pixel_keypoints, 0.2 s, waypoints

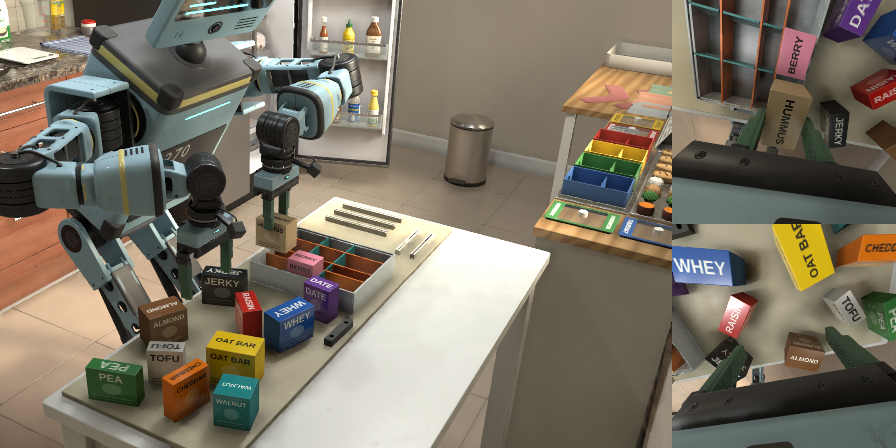R -243 103 1407, -5 90 43, -47 36 -81, 110. L -132 -9 1650, -5 90 43, -47 36 -81, 48. Base. Camera 876, 5 -90 -43

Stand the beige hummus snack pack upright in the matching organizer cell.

R370494500391559500349602500 L441431507432512510446499504 B499500500
